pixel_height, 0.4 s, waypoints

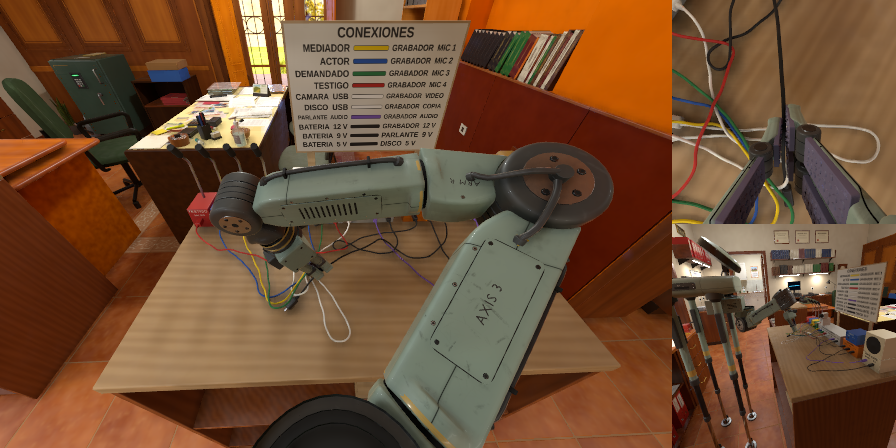R -35 421 335, 41 88 24, 51 0 -86, 3. Base. Head 0 41. Camera 503, 0 66 75, 100 0 0

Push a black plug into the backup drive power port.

R318266086501500497497 B500500500
